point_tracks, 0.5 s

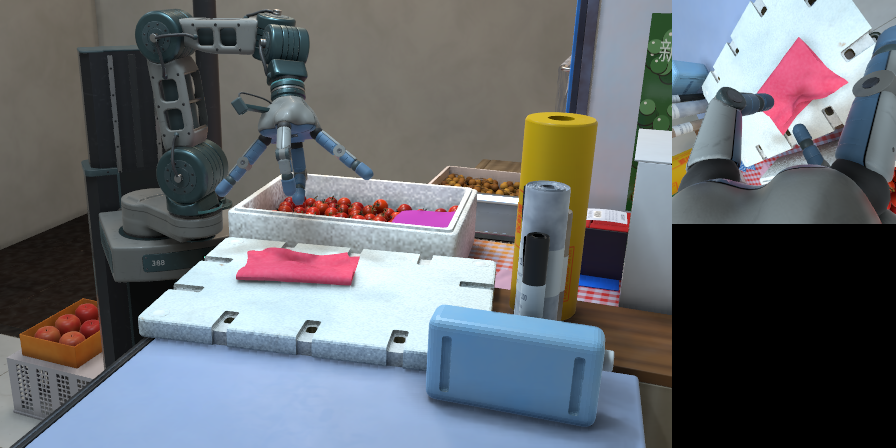R -70 -56 1253, 7 97 -22, 17 20 96, 44, tips 0 -31 158, 124 0 138, 0 32 157, -124 0 138. Camera 501, 1 -95 -32
0: (288.8, 121.4, 1.279)
1: (288.4, 184.6, 1.222)
2: (297.1, 194.0, 1.284)
3: (0.000, -0.031, 0.158)
4: (0.124, 0.000, 0.138)
5: (0.000, 0.032, 0.157)
6: (-0.124, 0.000, 0.138)

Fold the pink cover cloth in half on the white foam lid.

0: (283.9, 101.7, 1.262)
1: (286.7, 165.9, 1.208)
2: (296.5, 174.7, 1.270)
4: (0.123, 0.000, 0.139)
